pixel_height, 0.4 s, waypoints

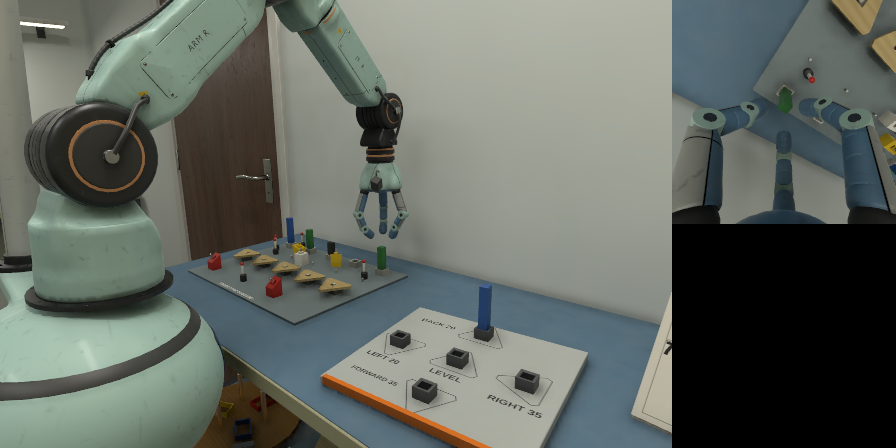R 90 239 924, 0 100 -1, -75 1 66, 37, tips 0 -27 147, 23 13 146, -23 13 146. Base. Camera 348, -1 23 97, 100 4 0

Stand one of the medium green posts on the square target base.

R380234099501500500501t500500500i500500500m500500500
